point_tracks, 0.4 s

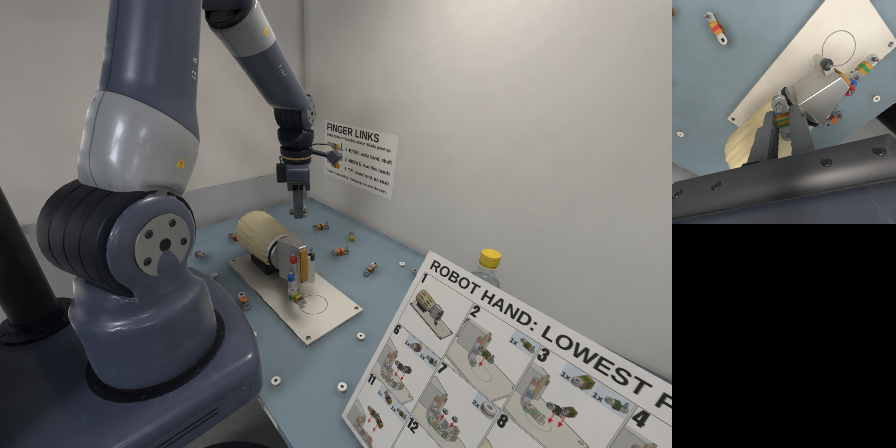R -89 -30 722, -3 88 47, 17 47 -87, 15. Base. Camera 500, 3 -89 -46
0: (295.8, 160.5, 0.665)
1: (296.8, 207.0, 0.737)
2: (297.7, 213.4, 0.706)
base: (0.000, 0.000, 0.000)

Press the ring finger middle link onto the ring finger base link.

0: (304.1, 181.6, 0.570)
1: (305.6, 234.7, 0.634)
2: (305.0, 239.6, 0.616)
